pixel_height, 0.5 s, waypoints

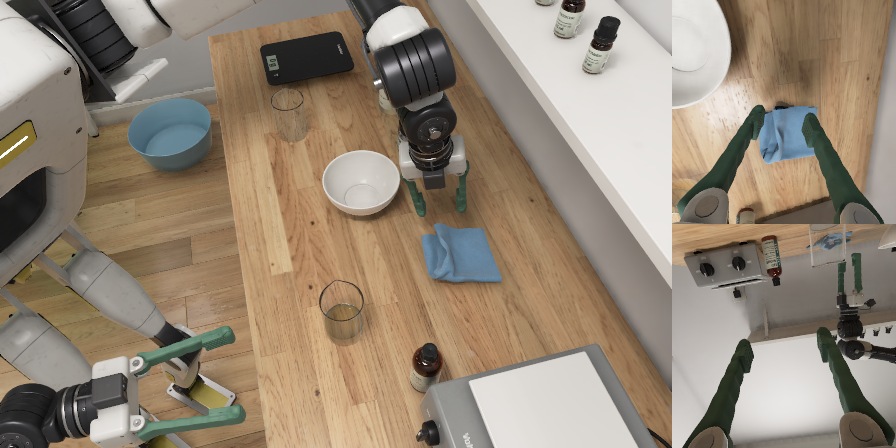R -178 637 242, 97 2 24, -24 0 97, 90. L 140 741 586, 20 97 11, 98 -19 -7, 54. Camera 828, -5 80 60, 100 6 0

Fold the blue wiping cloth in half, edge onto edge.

R227374191500500500500 L454220075528493519520
